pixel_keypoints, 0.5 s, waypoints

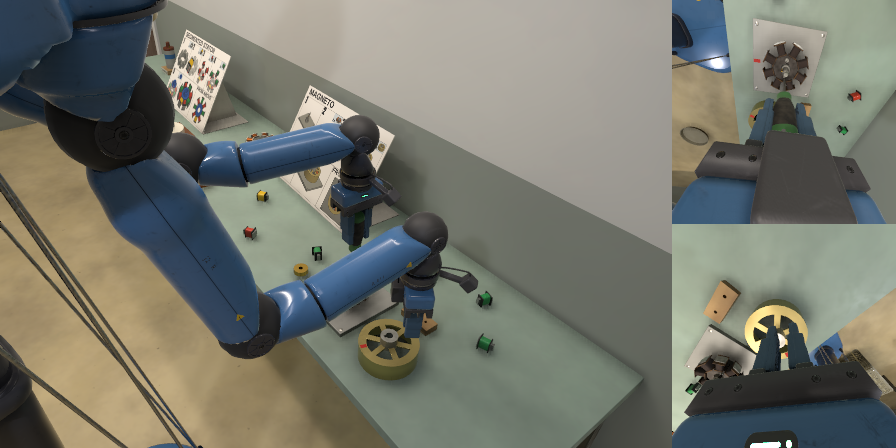R 145 197 962, -1 81 59, -2 59 -81, 16. L 41 20 1046, 0 81 59, 83 -32 45, 30. Base. Camera 836, 1 -81 -59

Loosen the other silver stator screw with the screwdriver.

R581582500 L520439500519508497518517503 B500500500
